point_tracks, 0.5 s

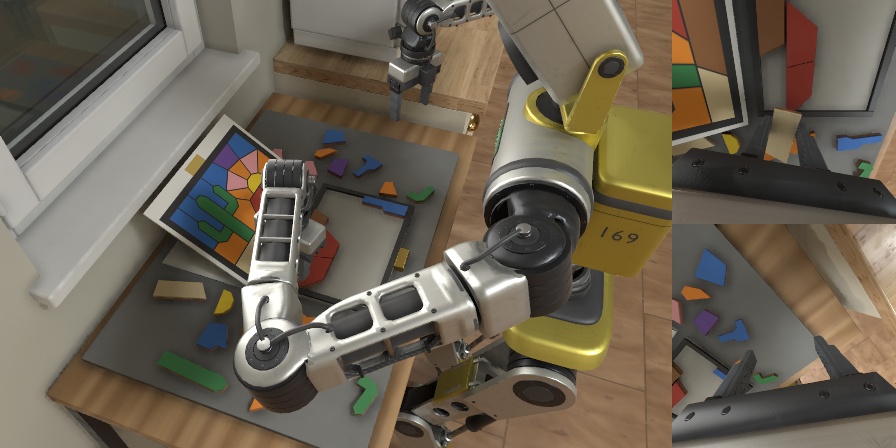R 162 -256 1168, 0 67 75, 76 -48 43, 81. L -75 75 939, -1 66 75, 84 41 -36, 34. Base. Camera 839, 0 -66 -75
0: (415.4, 56.2, 1.078)
1: (392.5, 114.8, 1.146)
2: (425.0, 96.8, 1.190)
10: (288.2, 220.0, 0.849)
11: (304.9, 272.5, 0.929)
12: (279.9, 259.0, 0.948)
base: (0.000, 0.000, 0.000)

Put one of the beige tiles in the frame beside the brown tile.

0: (415.4, 56.2, 1.078)
1: (392.5, 114.7, 1.146)
2: (425.1, 96.8, 1.190)
10: (319.9, 179.9, 0.912)
11: (333.9, 230.8, 0.994)
12: (309.3, 221.7, 1.009)
